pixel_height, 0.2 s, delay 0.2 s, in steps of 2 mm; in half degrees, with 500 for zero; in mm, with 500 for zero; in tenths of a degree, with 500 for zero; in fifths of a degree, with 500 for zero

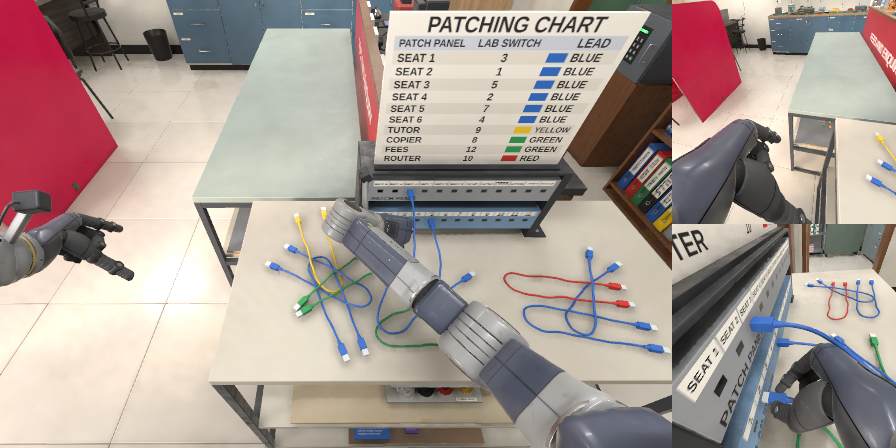R 140 596 548, 5 76 65, 99 6 -15, 2, tips 14 34 124, 18 58 126, 7 45 62, -10 43 56, -22 42 51. L -367 434 343, 45 85 28, 53 0 -85, 72, tips 15 12 123, 15 -106 124, 6 -44 74, -10 -40 66, -21 -39 60. Base. Head 0 47. Camera 1495, 0 73 68, 100 0 0

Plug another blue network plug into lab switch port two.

R390224449500500500498t503521492i503478490m500500501r500500500l500500500 L120248530500500500500t500500500i500500500m500500500r500500500l500500500 B500500500 E499500
